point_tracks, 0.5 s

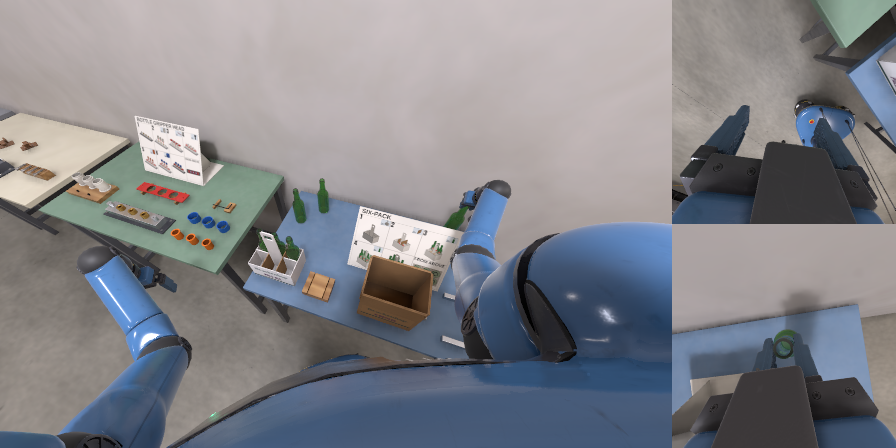R 551 -77 944, 14 13 98, 95 25 -17, 28. L -599 226 747, 0 59 80, 96 -23 17, 94. Base. Head -16 54. Camera 988, 0 -59 -80
0: (479.8, 198.1, 0.826)
1: (459.9, 203.5, 0.948)
2: (471.8, 206.1, 0.940)
10: (128.7, 276.2, 0.650)
11: (173.8, 286.1, 0.756)
12: (136.4, 295.5, 0.737)
base: (0.000, 0.000, 0.000)
head: (-0.285, 0.935)

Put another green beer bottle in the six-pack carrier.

0: (446.6, 194.4, 0.835)
1: (433.6, 200.6, 0.955)
2: (438.4, 201.7, 0.952)
10: (128.6, 276.3, 0.651)
11: (173.7, 286.1, 0.757)
12: (136.4, 295.5, 0.738)
